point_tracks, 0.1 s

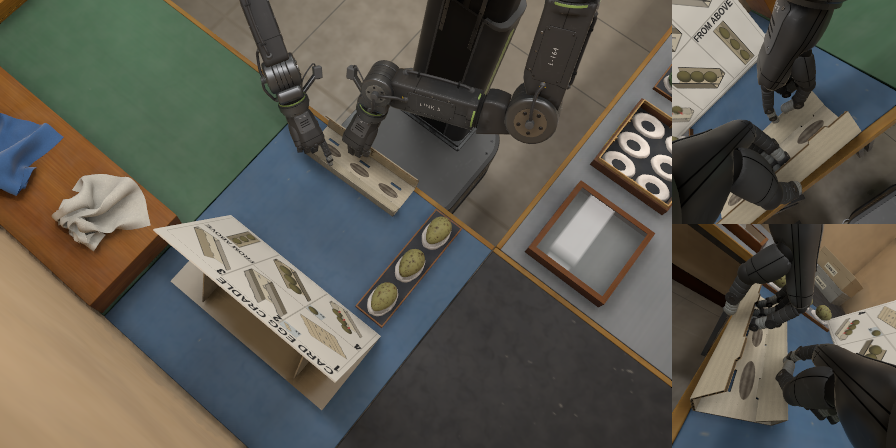R -49 -174 1513, 1 33 95, 49 82 -29, 0, tips 28 65 79, 25 93 101, 5 34 54, -8 32 49, -18 31 46. L 52 -189 1501, 17 8 98, 59 -81 -4, 11, tips 13 -26 104, 17 -48 106, 3 -50 105, -11 -51 102, -23 -53 92. Base. Camera 1419, 1 -31 -95
0: (310.7, 119.7, 1.400)
1: (310.6, 141.5, 1.516)
2: (315.0, 148.6, 1.511)
3: (0.028, 0.065, 0.079)
4: (0.025, 0.093, 0.101)
5: (0.005, 0.034, 0.054)
6: (-0.008, 0.032, 0.049)
7: (-0.018, 0.031, 0.046)
10: (350.4, 125.5, 1.383)
11: (362.6, 131.8, 1.500)
12: (354.4, 143.1, 1.502)
13: (0.013, -0.026, 0.104)
14: (0.017, -0.048, 0.106)
15: (0.003, -0.050, 0.105)
16: (-0.011, -0.051, 0.102)
17: (-0.023, -0.053, 0.092)
base: (0.000, 0.000, 0.000)

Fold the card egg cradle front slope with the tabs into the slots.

0: (310.4, 120.8, 1.404)
1: (309.8, 141.7, 1.520)
2: (314.1, 148.8, 1.515)
3: (0.027, 0.066, 0.080)
4: (0.023, 0.083, 0.105)
5: (0.005, 0.033, 0.054)
7: (-0.018, 0.032, 0.045)
10: (350.1, 125.6, 1.383)
11: (361.1, 133.5, 1.501)
12: (355.3, 141.5, 1.502)
13: (0.012, -0.029, 0.104)
14: (0.017, -0.041, 0.105)
15: (0.003, -0.045, 0.105)
16: (-0.011, -0.046, 0.102)
17: (-0.023, -0.047, 0.092)
